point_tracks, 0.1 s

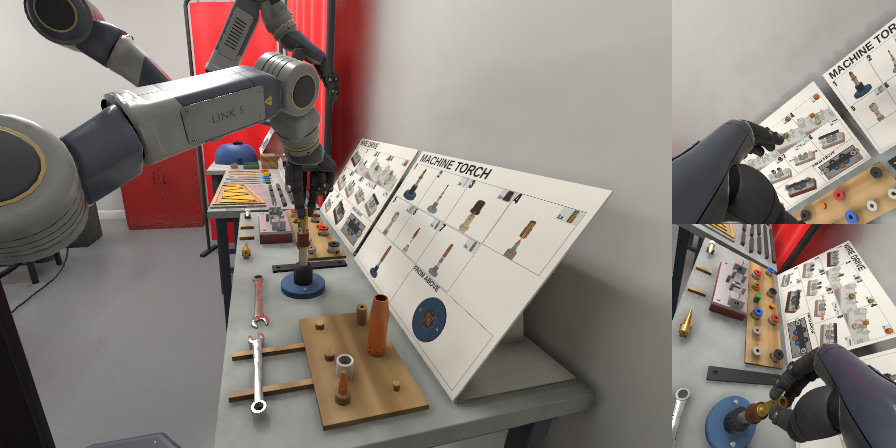R -60 -26 592, -3 94 33, 23 -32 92, 3, tips 16 38 124, 24 56 125, 6 56 125, -10 43 56, -22 42 51. L -62 -311 759, -4 95 32, -97 4 -23, 96, tips 15 12 123, 21 -106 124, 4 -106 125, -13 -107 122, -28 -104 102. Base. Camera 328, 4 -95 -32
0: (302.4, 143.2, 0.552)
1: (300.9, 210.9, 0.581)
2: (304.9, 207.5, 0.602)
3: (0.016, 0.038, 0.124)
4: (0.024, 0.056, 0.125)
5: (0.006, 0.056, 0.125)
6: (-0.010, 0.043, 0.056)
7: (-0.022, 0.042, 0.051)
10: (309.9, 36.7, 0.721)
11: (284.8, 92.1, 0.745)
12: (332.8, 94.8, 0.772)
13: (0.015, 0.012, 0.123)
14: (0.021, -0.106, 0.124)
15: (0.004, -0.106, 0.125)
16: (-0.013, -0.107, 0.122)
17: (-0.028, -0.104, 0.102)
base: (0.000, 0.000, 0.000)

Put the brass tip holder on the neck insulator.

0: (302.0, 144.0, 0.553)
1: (300.8, 211.3, 0.583)
2: (304.2, 208.3, 0.602)
3: (0.017, 0.050, 0.120)
4: (0.023, 0.050, 0.123)
5: (0.006, 0.049, 0.121)
7: (-0.021, 0.041, 0.051)
10: (309.8, 36.7, 0.721)
11: (284.8, 92.1, 0.746)
12: (332.8, 94.8, 0.772)
